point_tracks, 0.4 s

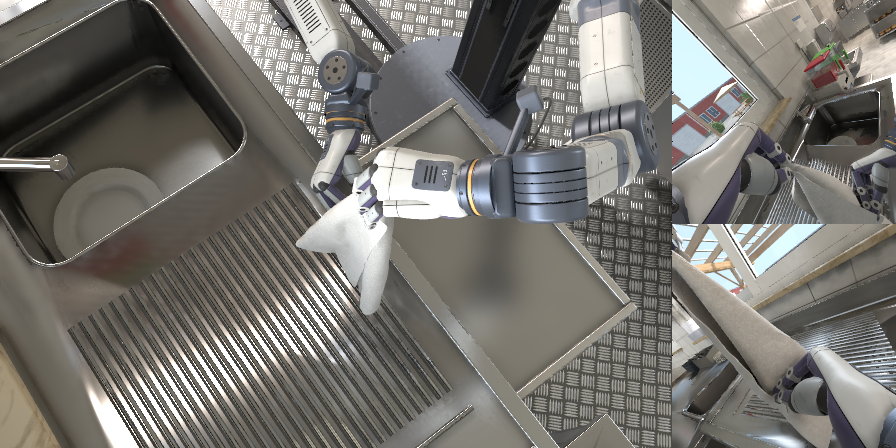R 44 -8 1106, 54 83 11, -79 55 -27, 0, tips 14 44 125, 22 50 126, 5 49 127, -12 47 122, -28 49 109. L 48 -36 870, -36 25 90, 91 31 28, 0, tips 15 -43 124, 22 -51 126, 5 -48 125, -12 -47 122, -28 -49 109. Camera 2056, 2 -34 -94
0: (321.0, 150.3, 1.094)
1: (369.4, 214.1, 1.109)
2: (359.0, 221.3, 1.104)
3: (0.014, 0.044, 0.125)
4: (0.022, 0.050, 0.126)
5: (0.005, 0.049, 0.127)
6: (-0.012, 0.047, 0.122)
7: (-0.028, 0.049, 0.109)
10: (422.8, 159.0, 0.762)
11: (382.7, 195.1, 0.873)
12: (367.6, 189.6, 0.867)
13: (0.015, -0.043, 0.124)
14: (0.022, -0.051, 0.126)
15: (0.005, -0.048, 0.125)
16: (-0.012, -0.047, 0.122)
17: (-0.028, -0.049, 0.109)

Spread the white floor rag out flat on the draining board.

0: (312.8, 131.1, 1.065)
1: (358.0, 198.1, 1.094)
2: (347.7, 205.2, 1.087)
3: (0.020, 0.086, 0.101)
4: (0.018, 0.025, 0.113)
5: (0.005, 0.035, 0.118)
7: (-0.027, 0.048, 0.109)
10: (433.7, 164.3, 0.760)
11: (390.2, 203.2, 0.868)
12: (375.0, 199.6, 0.862)
13: (0.021, -0.081, 0.101)
14: (0.019, -0.027, 0.114)
15: (0.005, -0.036, 0.119)
